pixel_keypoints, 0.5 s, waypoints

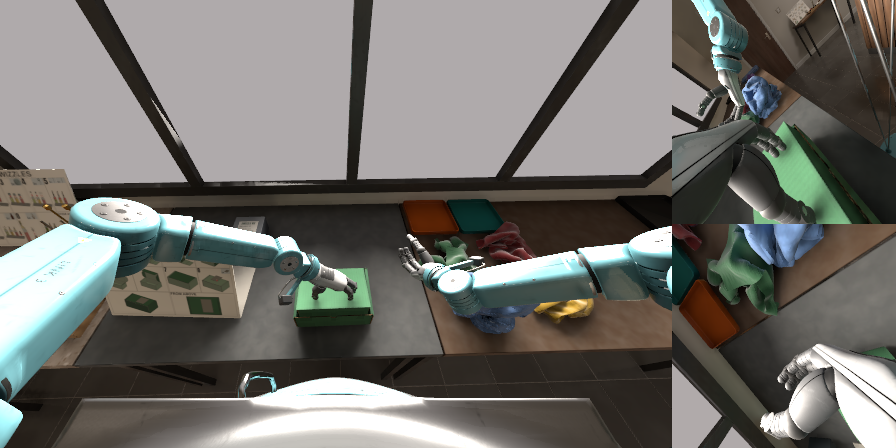R 213 64 666, -29 -72 62, 0 65 76, 46, tips 15 16 124, 21 78 125, 4 77 125. L -8 207 646, 0 66 75, -100 3 -3, 83, tips 15 2 124, 22 -96 125, 4 -95 125. Base. Head 0 49. Camera 1599, 0 -66 -75

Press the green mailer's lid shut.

R592584500573522504568539495t500500500i500500500m500500500 L496582516480612514512610514t501500500i500501500m500500500 B500500500
